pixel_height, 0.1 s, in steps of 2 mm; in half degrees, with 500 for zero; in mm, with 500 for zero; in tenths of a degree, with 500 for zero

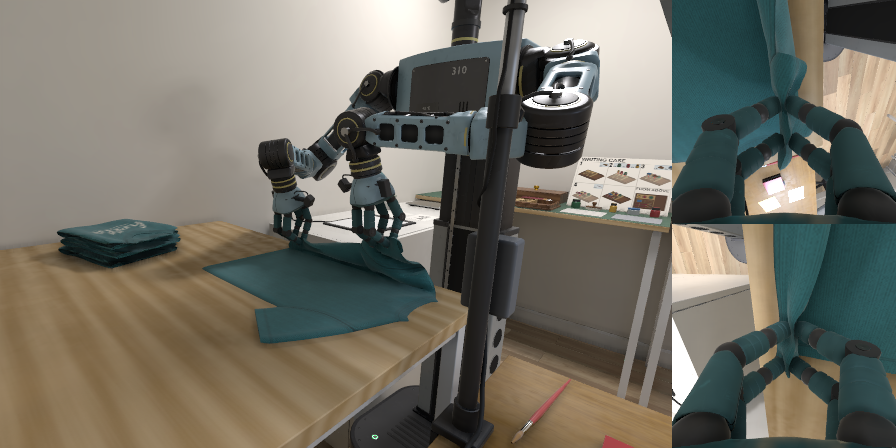R -90 232 928, 22 95 24, -64 32 -69, 0, tips 19 -1 130, 19 16 129, -19 11 128, -19 -5 128. L 96 178 707, 27 96 7, 77 -26 58, 0, tips 19 7 131, 19 -9 131, -19 -6 127, -19 10 128. Base. Camera 1114, 1 21 98, 100 -4 0

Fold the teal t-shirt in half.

R295236440509500492499t500524483i500462476m500469479r500531476 L374246463506511492500t499472481i500540469m500529478r500468477 B500500500
